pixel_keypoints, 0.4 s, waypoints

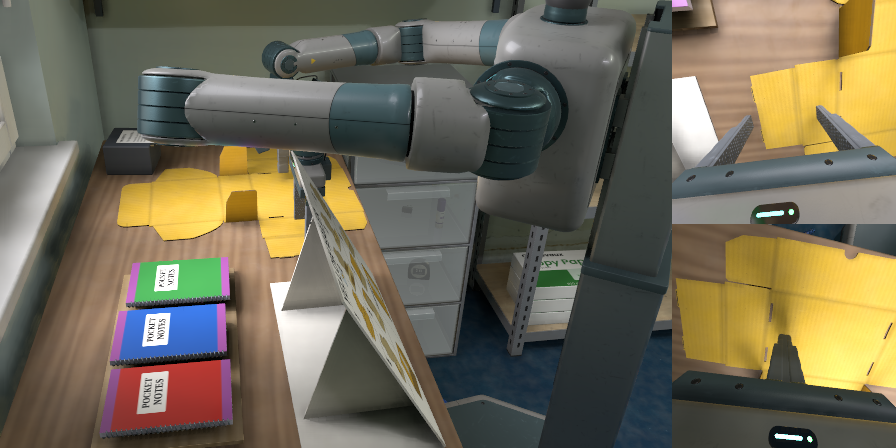R -126 -136 1592, -3 87 50, 21 49 -84, 0. L -62 13 1338, -5 82 57, -21 -57 80, 112. Base. Camera 1492, 3 -87 -50

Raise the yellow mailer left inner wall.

R447349504446416505448423502 L469438505463488504473543503 B500500500
